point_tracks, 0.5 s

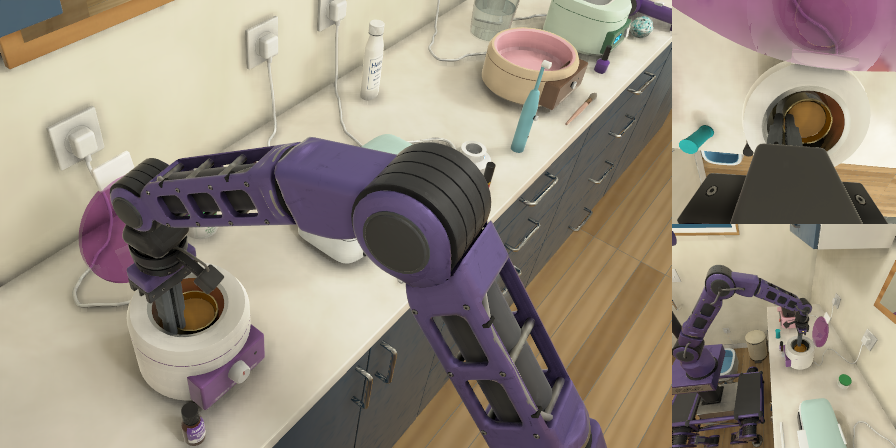R -225 139 925, -5 70 71, 62 -53 57, 4. Camera 1719, 6 -70 -71
0: (162.1, 265.8, 0.840)
1: (166.7, 327.8, 0.918)
2: (179.7, 317.4, 0.932)

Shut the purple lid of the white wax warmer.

0: (162.2, 265.5, 0.840)
1: (162.5, 330.9, 0.914)
2: (183.8, 313.9, 0.936)
